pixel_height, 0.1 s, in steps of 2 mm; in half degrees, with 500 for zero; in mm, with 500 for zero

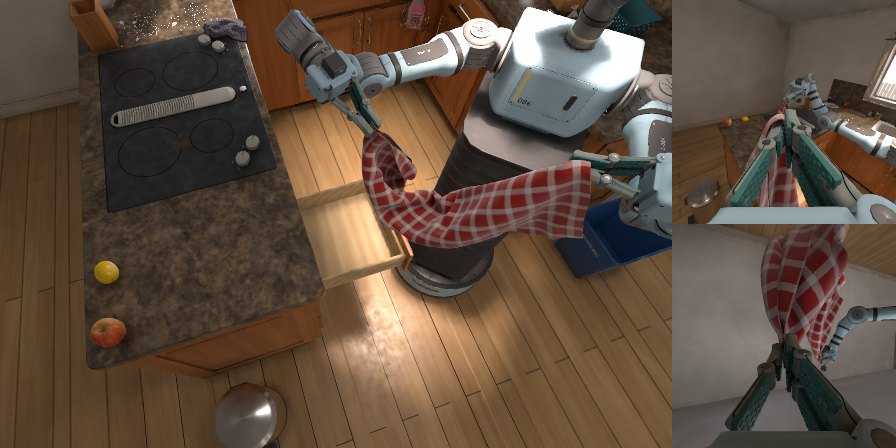R 60 531 463, 60 27 -75, 78 0 62, 3. L 362 456 318, -92 11 38, 36 -14 92, 2. Camera 1970, 0 90 44, 100 0 0

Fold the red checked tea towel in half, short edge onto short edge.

R371136707503499502498 L581158767498500495498
